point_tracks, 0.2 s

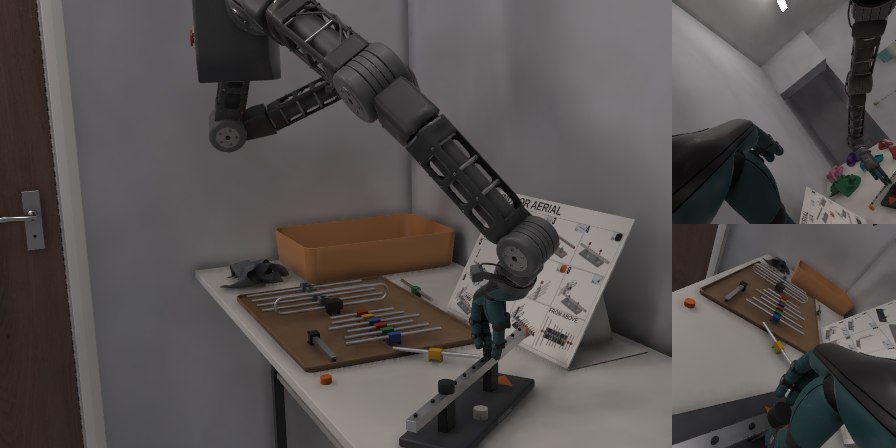R 258 205 1392, 3 98 20, -21 -20 96, 35, tips 15 22 124, 24 72 125, 6 72 126, -10 40 66. L 135 -277 1957, 37 80 -47, -31 58 75, 96, tips 15 12 123, 21 -106 124, 4 -106 125, -13 -107 122. Base. Camera 579, -4 -98 -20
0: (490.0, 276.0, 1.367)
1: (495.6, 350.8, 1.365)
2: (482.7, 339.7, 1.418)
3: (0.015, 0.022, 0.124)
4: (0.024, 0.072, 0.125)
5: (0.006, 0.072, 0.126)
6: (-0.010, 0.040, 0.066)
10: (372.3, 68.8, 2.013)
11: (383.4, 121.9, 2.001)
12: (401.4, 88.0, 1.913)
13: (0.015, 0.012, 0.123)
14: (0.021, -0.106, 0.124)
15: (0.004, -0.106, 0.125)
16: (-0.013, -0.107, 0.122)
base: (0.000, 0.000, 0.000)

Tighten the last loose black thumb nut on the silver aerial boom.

0: (489.7, 276.0, 1.367)
1: (494.9, 350.6, 1.366)
2: (482.7, 339.9, 1.417)
3: (0.015, 0.023, 0.124)
4: (0.024, 0.070, 0.125)
5: (0.006, 0.069, 0.125)
6: (-0.010, 0.040, 0.065)
10: (372.2, 68.8, 2.013)
11: (383.3, 121.9, 2.001)
12: (401.4, 88.1, 1.914)
